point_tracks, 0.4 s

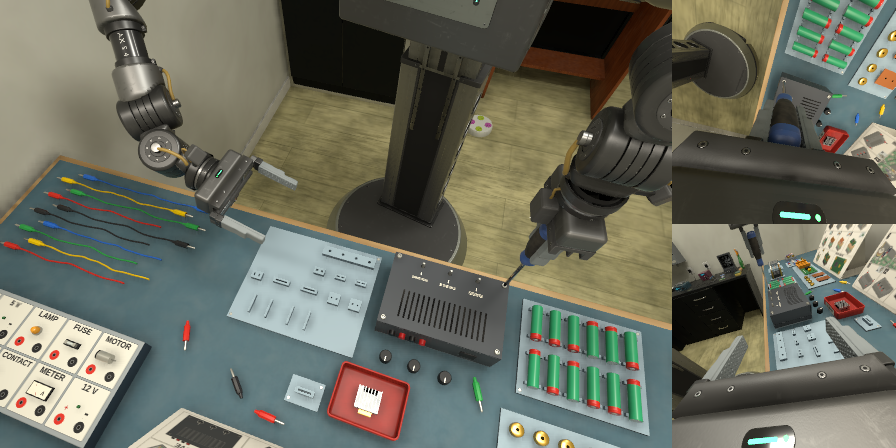R -106 -26 666, 89 45 0, -40 79 -47, 110. L 300 34 567, 2 53 85, -22 83 -51, 29. Base. Camera 719, -2 -53 -85
0: (211.9, 176.6, 0.666)
1: (290.8, 180.5, 0.697)
2: (255.2, 238.2, 0.635)
10: (581.8, 198.6, 0.465)
11: (539.5, 260.6, 0.555)
12: (537.9, 231.8, 0.580)
base: (0.000, 0.000, 0.000)

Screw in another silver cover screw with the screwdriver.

0: (211.8, 176.7, 0.666)
1: (290.8, 180.6, 0.697)
2: (255.2, 238.4, 0.635)
10: (580.1, 198.6, 0.468)
11: (533.0, 249.3, 0.567)
12: (542.0, 242.3, 0.573)
